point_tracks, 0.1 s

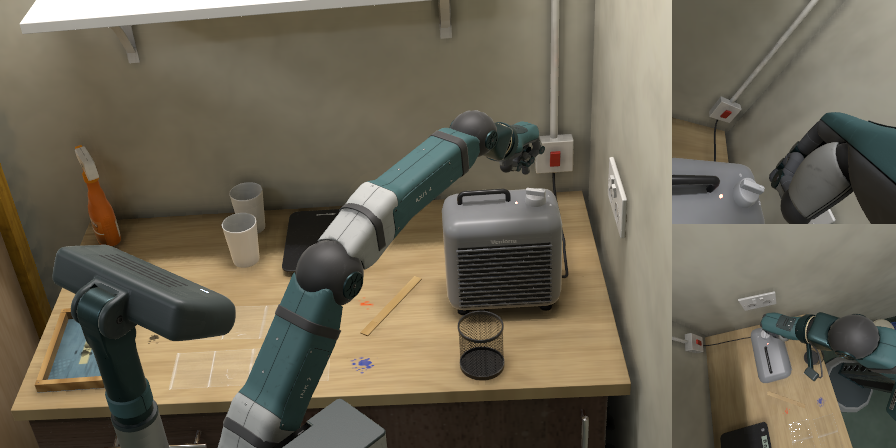R 342 -98 1883, 30 64 71, 62 -70 37, 0, tips 24 47 82, 18 48 124, 6 44 75. Camera 1344, -11 -81 -57
0: (513.0, 121.7, 1.798)
1: (521.8, 172.5, 1.879)
2: (527.9, 164.9, 1.887)
3: (0.024, 0.047, 0.082)
4: (0.018, 0.048, 0.124)
5: (0.006, 0.044, 0.075)

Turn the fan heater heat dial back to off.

0: (516.2, 124.8, 1.801)
1: (524.9, 175.4, 1.883)
2: (531.0, 167.8, 1.890)
3: (0.021, 0.044, 0.081)
4: (0.018, 0.047, 0.124)
5: (0.006, 0.043, 0.074)
